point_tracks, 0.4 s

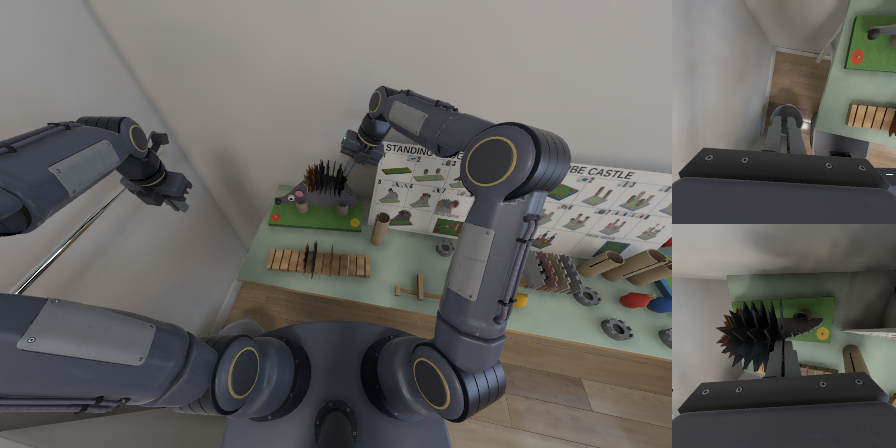R 37 -159 687, -37 51 78, 92 28 26, 2. L -400 -45 574, -12 44 89, 99 15 6, 7. Base. Head 0 54. Camera 682, 0 -58 -82
0: (365.7, 140.3, 0.594)
1: (343.7, 170.1, 0.685)
2: (350.1, 172.5, 0.690)
10: (150.5, 176.2, 0.468)
11: (184.6, 206.2, 0.575)
12: (173.5, 204.6, 0.574)
base: (0.000, 0.000, 0.000)
head: (-0.002, 0.951)

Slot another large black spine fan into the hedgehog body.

0: (364.7, 142.0, 0.599)
1: (343.3, 171.5, 0.689)
2: (349.2, 173.7, 0.695)
10: (150.7, 176.1, 0.468)
11: (184.9, 206.2, 0.575)
12: (173.4, 204.5, 0.574)
head: (-0.003, 0.950)
